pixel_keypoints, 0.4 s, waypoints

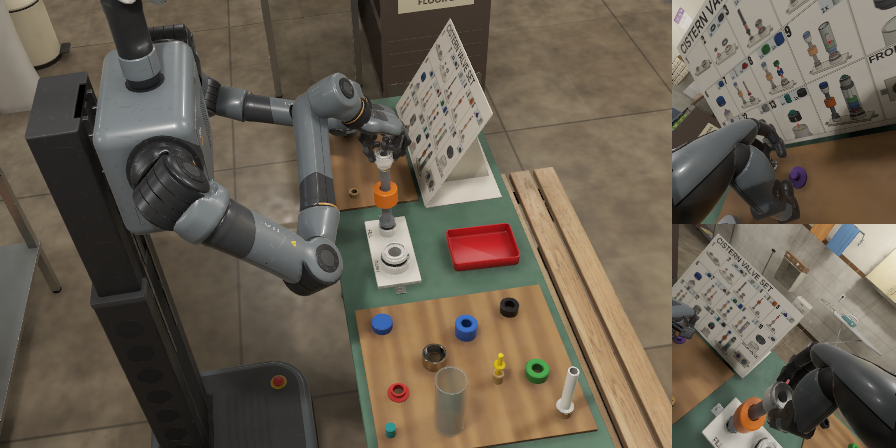R 104 -153 1653, 8 71 70, 95 -26 16, 33, tips 17 20 124, 26 70 125, 6 69 124, -14 43 56. L 129 -214 2017, 8 71 70, -80 47 -38, 18, tips 17 -22 108, 26 -70 109, 6 -44 75, -13 -40 67. Base. Camera 1310, -8 -71 -70

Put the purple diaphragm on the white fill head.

R545326500538397501555390499t503526493i499485496m500488496r500500500 L546334508543391509552384507t500497500i499503500m500500500r500500500 B500500500
